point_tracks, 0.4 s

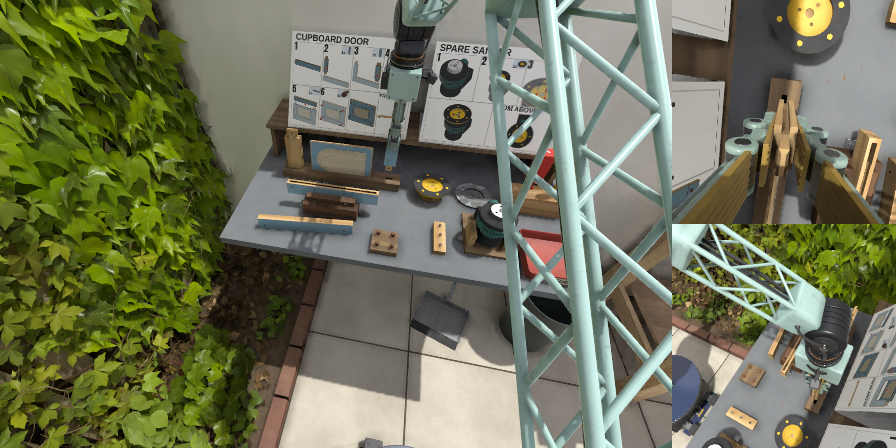R 185 -268 1010, 0 64 76, -19 75 -63, 19. Camera 1582, 0 -66 -75
0: (398.8, 104.2, 0.918)
1: (393.4, 135.7, 1.022)
2: (392.5, 142.7, 0.998)

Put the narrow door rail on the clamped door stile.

0: (374.5, 96.7, 0.877)
1: (371.2, 132.4, 0.974)
2: (370.4, 136.1, 0.961)
